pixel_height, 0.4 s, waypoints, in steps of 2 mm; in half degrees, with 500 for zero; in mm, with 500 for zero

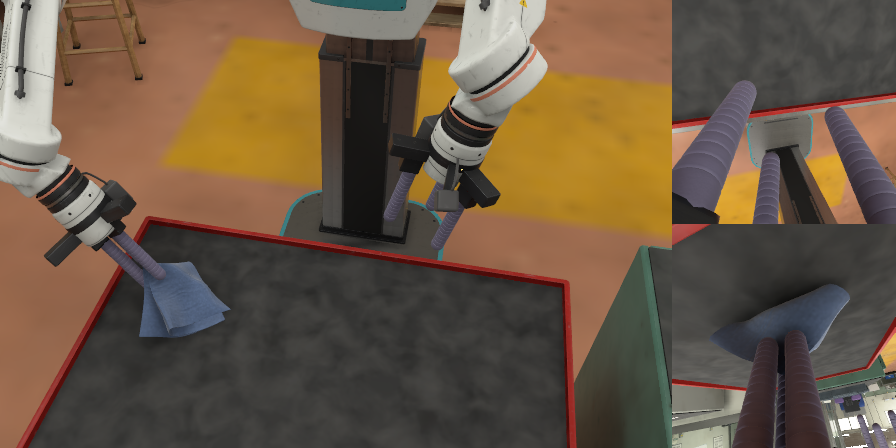R -260 744 616, 56 81 -18, -12 30 95, 10. L 113 645 629, -25 97 0, -97 -25 -1, 67. Camera 1766, 0 72 69, 100 0 0

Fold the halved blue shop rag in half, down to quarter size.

R143278505497500493496 L420219560
